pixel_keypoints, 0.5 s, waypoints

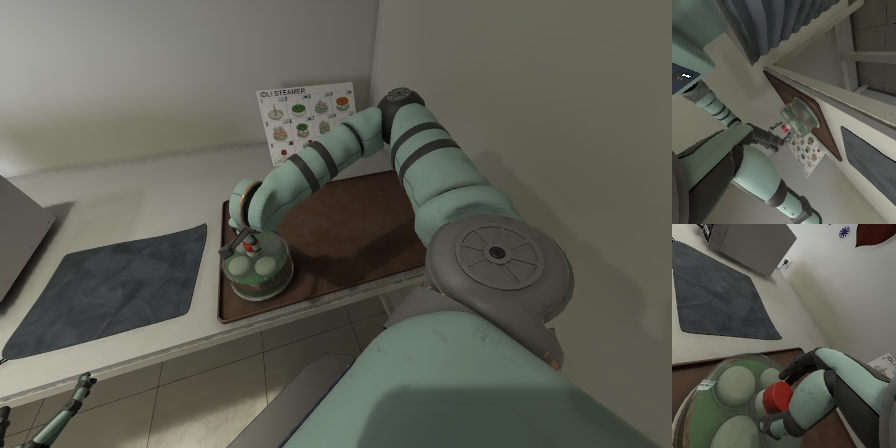R -205 47 528, -2 68 73, -72 -52 46, 49, tips 11 8 104, 17 69 105, 3 70 106. L -422 254 325, -35 -53 78, -94 26 -24, 81, tips 13 10 103, 18 -89 104, 3 -90 105. Base. Head -44 47. Camera 1553, 0 -68 -73

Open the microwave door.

R391459432417533445402509442t501501501i501501500m501500500 L139903500t500500500i500500500m500500500 B500500500
